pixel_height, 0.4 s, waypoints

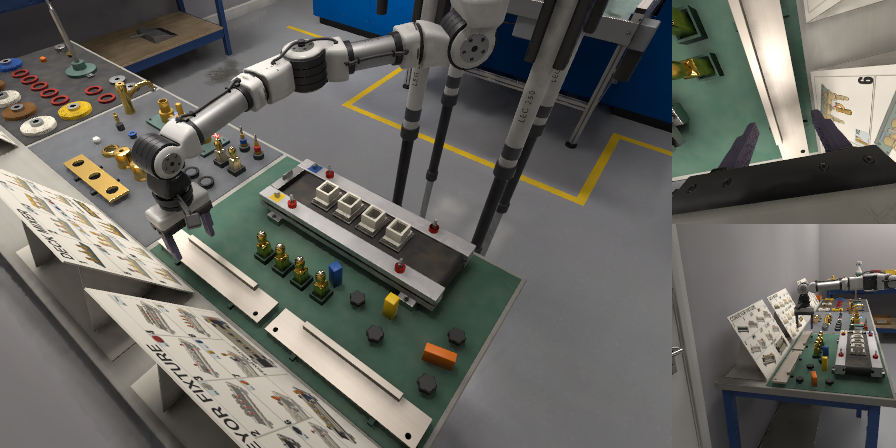R -302 633 544, 0 100 0, -63 0 -78, 74. Base. Camera 715, 0 73 69, 100 0 0

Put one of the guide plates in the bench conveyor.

R210261044500500500500 B500500500
